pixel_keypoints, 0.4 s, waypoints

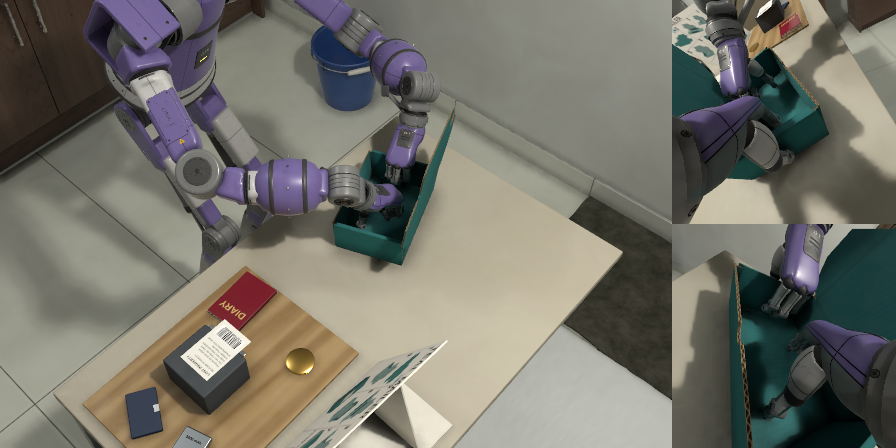R 103 -11 1843, 4 63 78, 84 -44 31, 66, tips 14 -9 123, 14 101 125, 6 43 74, -10 40 66. L 145 -116 1910, 6 56 82, 37 -78 51, 6, tips 16 -33 123, 22 -54 121, 6 -54 120, -11 -49 63. Base. Camera 2246, -3 -63 -78

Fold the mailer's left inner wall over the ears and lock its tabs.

R542449507529511508555490506t506504502i501489503m500501500r500500500 L566370509563423503560430503t501483494i500497502m500497502r500503497 B500500500
